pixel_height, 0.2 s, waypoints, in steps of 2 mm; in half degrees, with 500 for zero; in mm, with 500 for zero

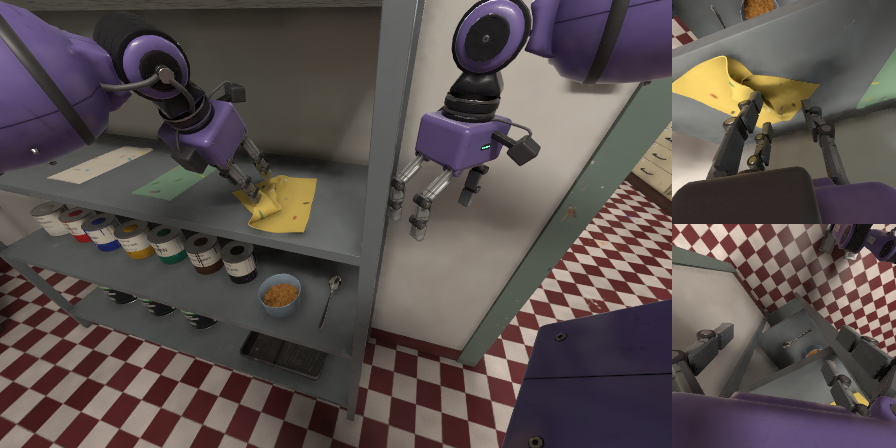R 172 260 349, 0 100 0, -88 0 -48, 128. L -182 246 451, 12 87 48, -94 -6 33, 53. Camera 1231, 0 62 78, 100 0 0

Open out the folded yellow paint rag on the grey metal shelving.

R435214486 L238175492497486491505
